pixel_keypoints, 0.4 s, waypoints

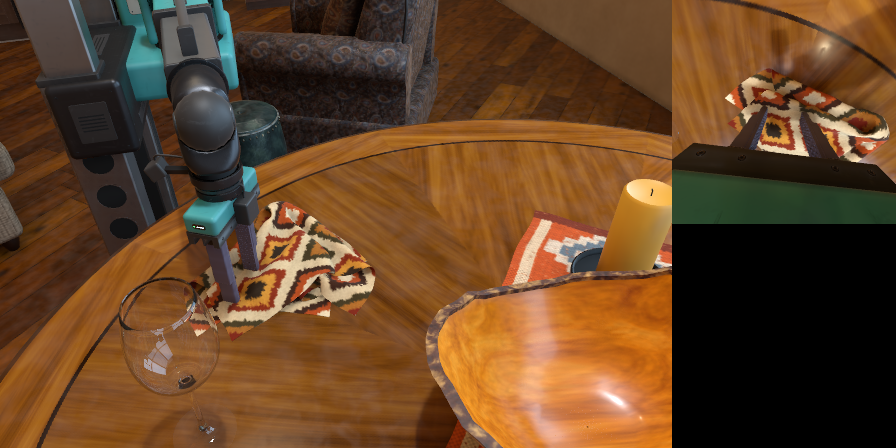R -147 83 822, 6 78 62, 30 -60 74, 61. Camera 580, -5 -79 -62

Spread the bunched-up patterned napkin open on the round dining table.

R386447442395573446407524447
